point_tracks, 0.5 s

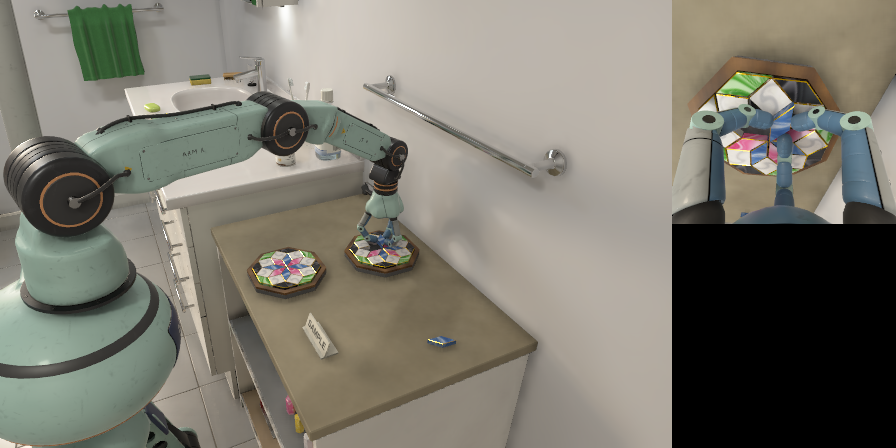R 123 46 1315, 1 86 50, 100 -1 0, 21, tips 0 -21 132, 15 9 132, -15 9 132. Base. Camera 732, -1 -86 -51
0: (384.0, 200.0, 1.254)
1: (374.2, 240.8, 1.315)
2: (389.9, 240.6, 1.315)
3: (0.000, -0.021, 0.132)
4: (0.015, 0.009, 0.132)
5: (-0.015, 0.009, 0.132)
base: (0.000, 0.000, 0.000)

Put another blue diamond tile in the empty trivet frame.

0: (383.7, 199.0, 1.255)
1: (374.6, 239.8, 1.315)
2: (389.2, 239.6, 1.315)
3: (0.000, -0.020, 0.132)
4: (0.015, 0.009, 0.133)
5: (-0.014, 0.009, 0.132)
